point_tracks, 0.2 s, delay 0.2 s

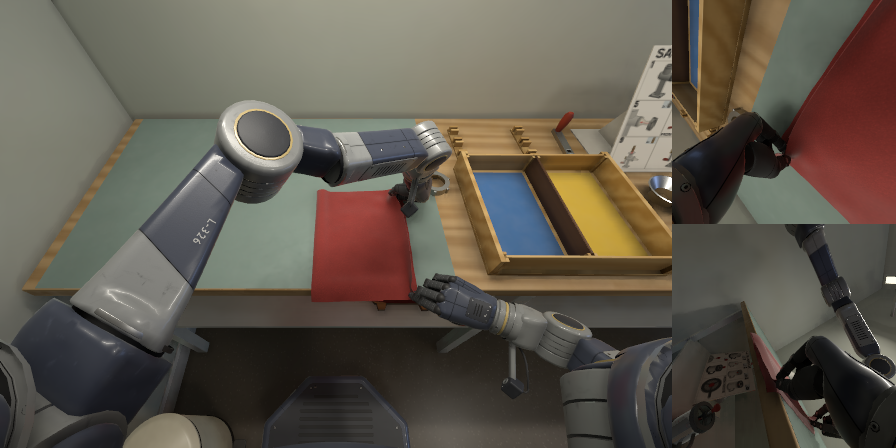R 162 146 574, -56 -7 83, -75 -38 -54, 0, tips 12 42 125, 17 51 125, 7 44 67, -10 41 60, -22 40 54. L 147 -74 720, -48 4 88, -84 -32 -45, 0, tips 11 -43 123, 17 -53 126, 7 -43 67, -10 -42 59, -21 -41 53. Base. Head 0 55. Camera 1431, 0 -57 -82
0: (471.7, 315.3, 0.474)
1: (417.9, 296.4, 0.579)
2: (411.9, 294.0, 0.568)
3: (0.012, 0.042, 0.125)
4: (0.017, 0.051, 0.125)
5: (0.007, 0.044, 0.067)
6: (-0.010, 0.041, 0.060)
7: (-0.022, 0.040, 0.054)
10: (429.3, 186.8, 0.614)
11: (389.9, 192.3, 0.715)
12: (395.8, 195.2, 0.724)
13: (0.011, -0.043, 0.123)
14: (0.017, -0.053, 0.126)
15: (0.007, -0.043, 0.067)
16: (-0.010, -0.042, 0.059)
17: (-0.021, -0.041, 0.053)
base: (0.000, 0.000, 0.000)
head: (0.000, 0.958)

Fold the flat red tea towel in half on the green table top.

0: (474.3, 314.4, 0.468)
1: (423.1, 297.8, 0.578)
2: (413.1, 294.5, 0.562)
3: (0.015, 0.030, 0.124)
4: (0.015, 0.063, 0.126)
5: (0.007, 0.044, 0.073)
6: (-0.010, 0.040, 0.066)
7: (-0.021, 0.039, 0.059)
10: (430.2, 185.5, 0.608)
11: (390.1, 190.9, 0.709)
12: (399.5, 194.9, 0.722)
13: (0.016, -0.029, 0.124)
14: (0.015, -0.064, 0.125)
15: (0.007, -0.043, 0.074)
16: (-0.010, -0.041, 0.064)
17: (-0.021, -0.040, 0.058)
